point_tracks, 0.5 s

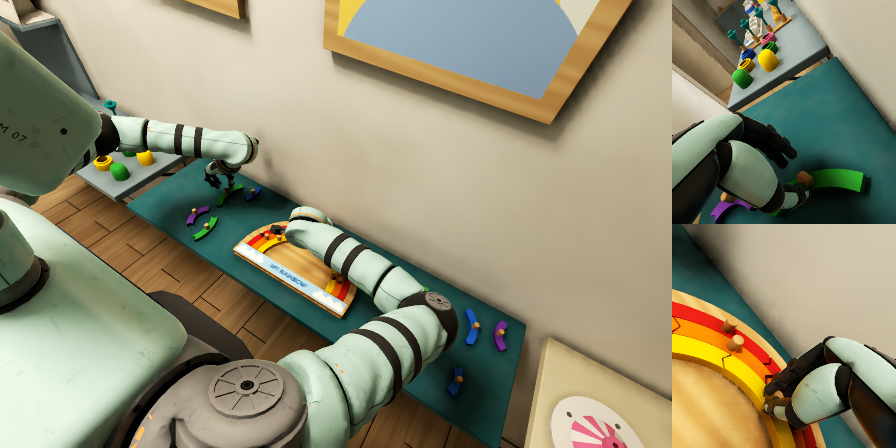R -40 49 835, -7 63 78, 44 -68 59, 2, tips 13 30 104, 20 43 106, 5 47 105. L -329 -115 938, -1 55 83, 98 18 -11, 27, tips 12 -20 105, 21 -59 106, 6 -59 106. Base. Camera 707, 8 -65 -76
0: (321.3, 211.6, 0.742)
1: (317.6, 244.7, 0.829)
2: (321.6, 238.6, 0.842)
3: (0.013, 0.030, 0.104)
4: (0.020, 0.043, 0.106)
5: (0.005, 0.047, 0.105)
10: (210.0, 154.1, 0.838)
11: (230.5, 185.3, 0.935)
12: (215.7, 182.7, 0.941)
13: (0.012, -0.020, 0.105)
14: (0.021, -0.059, 0.106)
15: (0.006, -0.059, 0.106)
base: (0.000, 0.000, 0.000)

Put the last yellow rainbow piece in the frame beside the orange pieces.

0: (323.1, 214.6, 0.745)
1: (318.8, 246.1, 0.833)
2: (322.3, 240.6, 0.845)
3: (0.012, 0.038, 0.102)
4: (0.019, 0.040, 0.104)
5: (0.005, 0.043, 0.103)
10: (210.1, 154.1, 0.838)
11: (230.7, 185.3, 0.935)
12: (215.7, 182.7, 0.940)
13: (0.013, -0.020, 0.105)
